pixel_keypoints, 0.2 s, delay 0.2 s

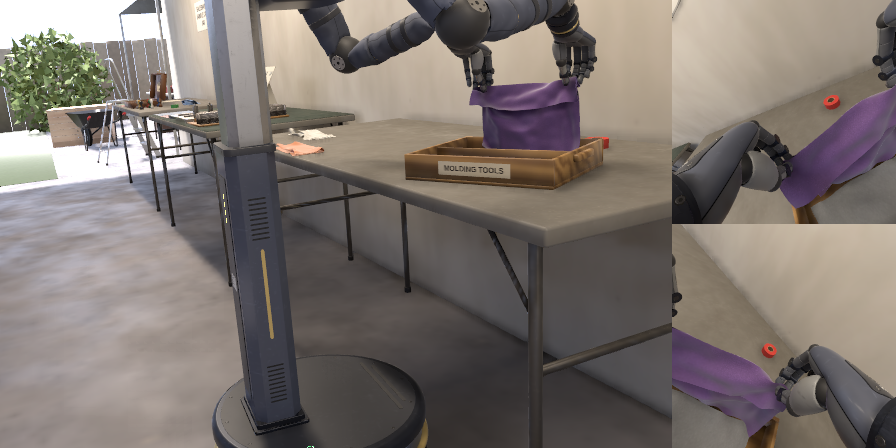R 525 -328 1468, 14 90 41, 62 -40 68, 0, tips 16 44 122, 21 58 125, 4 56 125, -12 53 122, -27 54 109. L 366 -338 1593, 25 91 33, -62 41 -67, 0, tips 15 -44 122, 21 -57 126, 4 -54 124, -12 -51 122, -27 -52 109. Base. Camera 1086, -8 -97 -25

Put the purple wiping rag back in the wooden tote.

R727219496724302496728298496t501510496i500492497m500497499r500500500l500500500 L638238501t501488495i499510496m500503499r500500500l500500500 B500500500
